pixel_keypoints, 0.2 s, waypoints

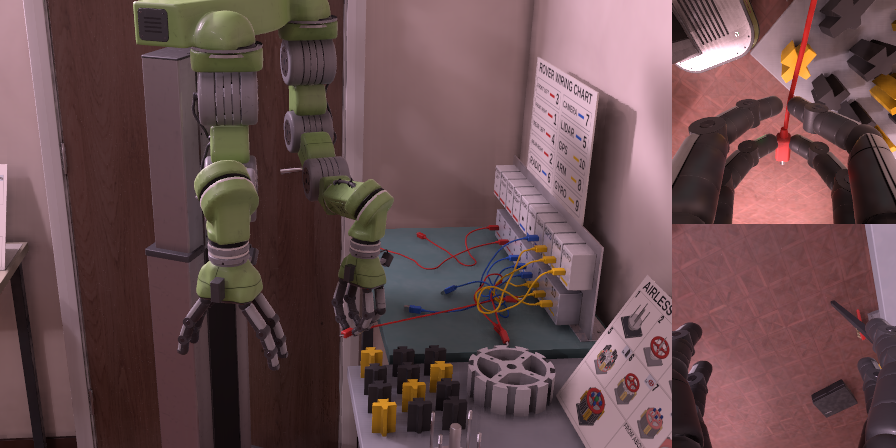R -158 190 1301, -1 93 37, 96 12 -27, 126, tips 18 -74 147, 18 74 147, -18 74 147, -18 -74 147. L 42 201 1704, -9 95 28, 74 25 -62, 3, tips 18 10 147, 18 -9 147, -18 -12 147, -18 12 147. Base. Camera 918, 1 -93 -37

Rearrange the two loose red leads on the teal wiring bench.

R394577500353673500441695500 L523564497520651497514646495t500499500i500500500m500523489r500476489 B500500500
